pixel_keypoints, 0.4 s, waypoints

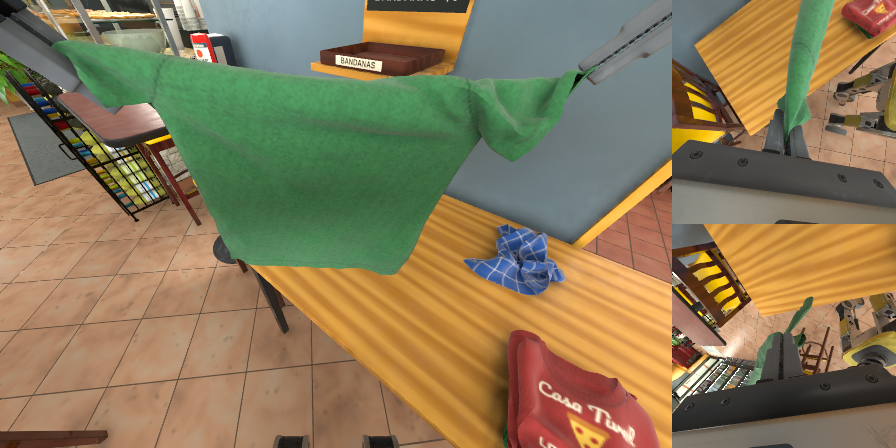R 236 -142 198, -49 42 76, 51 85 -14, 2. L -222 -127 219, 49 41 77, 7 86 -51, 4. Base. Head 0 45. Camera 525, 0 -71 -71

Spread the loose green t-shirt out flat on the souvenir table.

R938063495755242499776276496 L086093498268318493281293504 B500500646
